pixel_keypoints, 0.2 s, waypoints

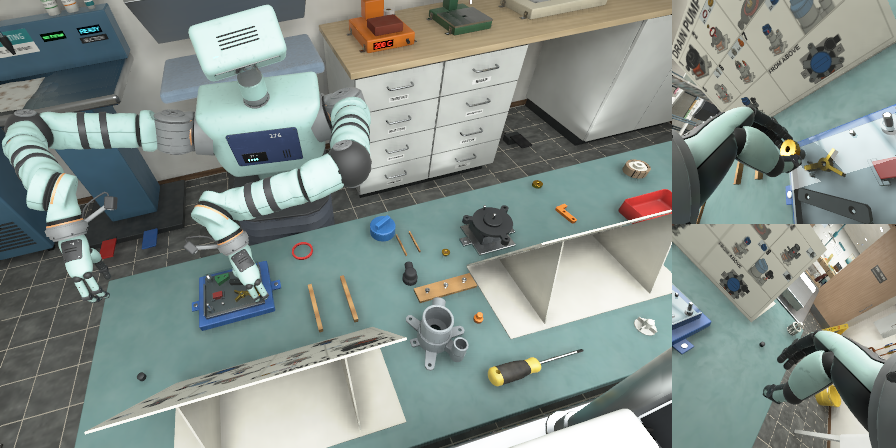R -471 123 732, 8 67 74, 25 70 -66, 35, tips 12 16 105, 18 63 105, 3 63 106. L -181 153 802, 8 67 74, -62 -54 56, 18, tips 13 -24 104, 18 -55 105, 3 -54 105. Base. Camera 738, -8 -67 -74

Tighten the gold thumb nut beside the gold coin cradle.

R232535500271575497267604503t500500500i500500500m500500500 L404553499417594495421607503t501487497i499509497m501505498 B500500500
